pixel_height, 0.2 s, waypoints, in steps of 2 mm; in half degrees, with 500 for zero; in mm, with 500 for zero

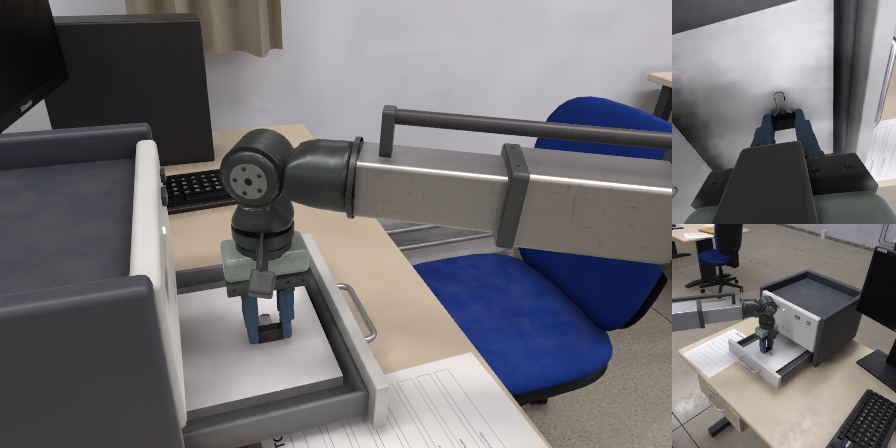R -76 436 494, 0 100 0, 96 0 28, 31. Camera 1231, 1 50 87, 100 -2 0

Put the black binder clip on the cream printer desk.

R268319402500499500469
